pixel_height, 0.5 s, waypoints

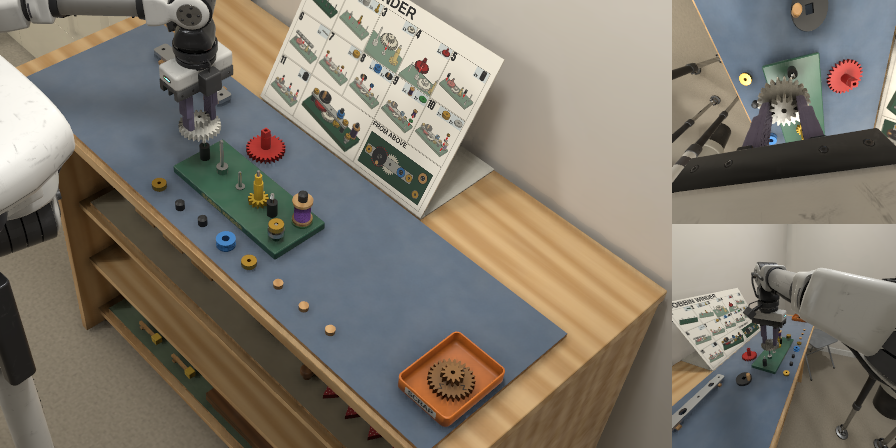R -168 1096 1286, 0 100 1, 73 0 68, 33. Base. Camera 1235, 4 72 69, 100 -5 0

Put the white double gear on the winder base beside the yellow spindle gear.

R234136133500500500496 B500500500
